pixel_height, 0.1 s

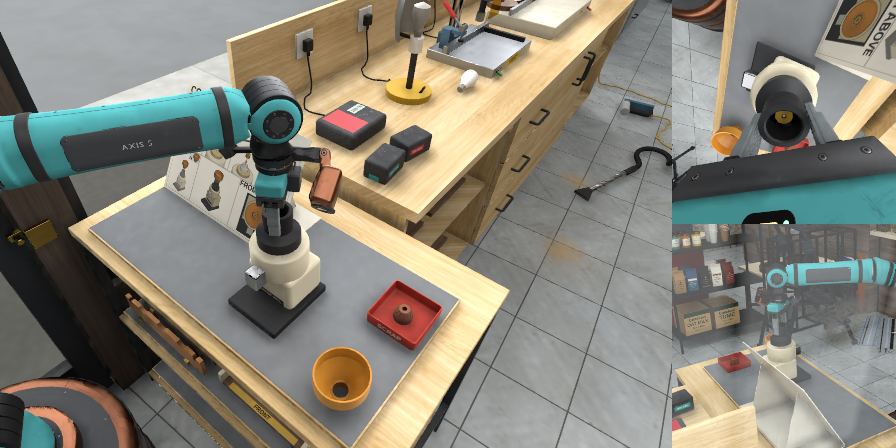R -86 561 605, 0 100 0, 7 0 100, 57. Camera 807, 3 69 73, 100 -4 0

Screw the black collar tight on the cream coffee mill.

R277217246500566500490
